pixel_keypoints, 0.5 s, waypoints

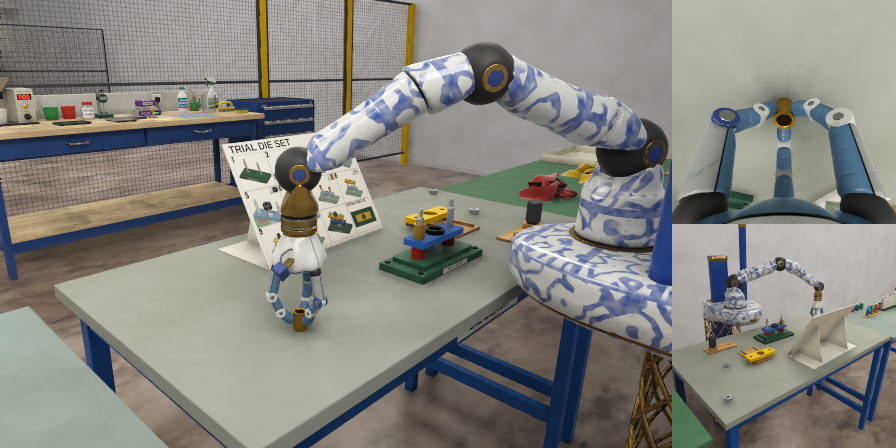R -62 155 882, -1 95 30, -72 -22 66, 20, tips 0 -17 146, 15 9 146, -16 9 146. Base. Camera 442, 1 -95 -30

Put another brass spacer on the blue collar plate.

R495490520498590526489583514t500509496i488493494m511493494 B500500500
